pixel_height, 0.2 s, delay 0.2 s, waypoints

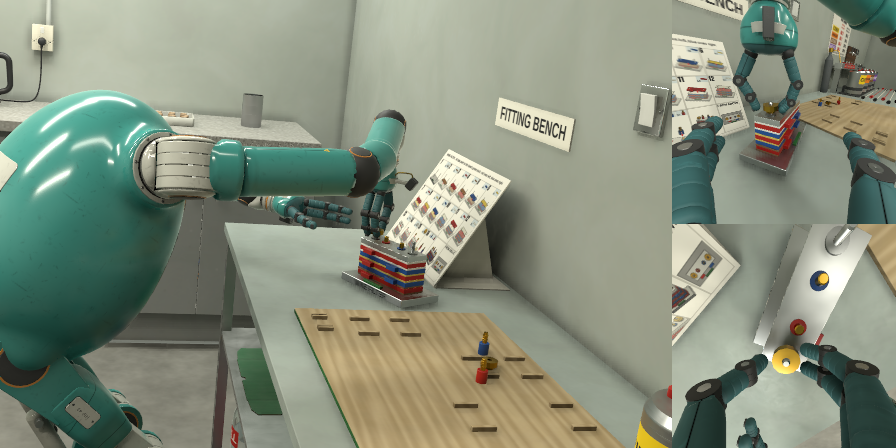R 143 452 1841, 0 100 0, -46 0 -89, 35, tips 0 -26 145, 12 25 146, -12 25 147. L 32 454 1877, 84 9 -53, -54 0 -84, 126, tips 0 75 145, 12 -74 147, -12 -74 147. Base. Camera 583, 3 24 97, 99 -11 0

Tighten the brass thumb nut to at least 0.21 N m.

R377228129500500500490t500505500i500495500m500494500 L328219129 B500500500
